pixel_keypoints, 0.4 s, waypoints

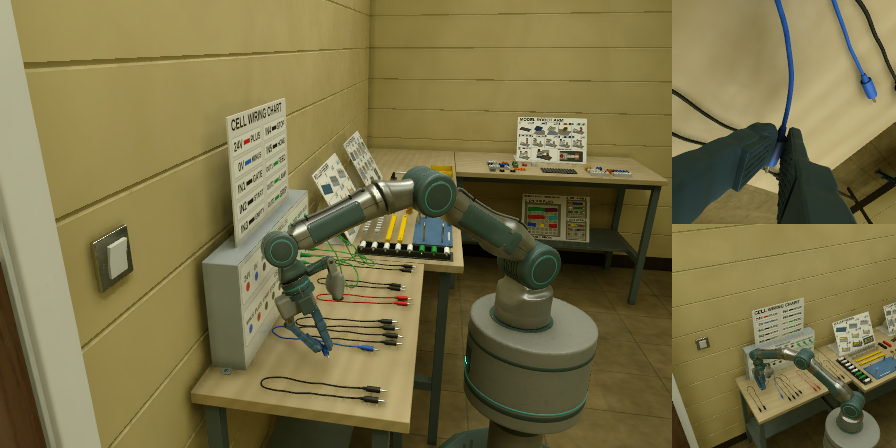R -25 276 1141, 40 90 19, 89 -43 17, 8. Base. Camera 716, 0 -94 -34

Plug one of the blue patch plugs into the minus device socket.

R465597519473673507481672498 B500500500
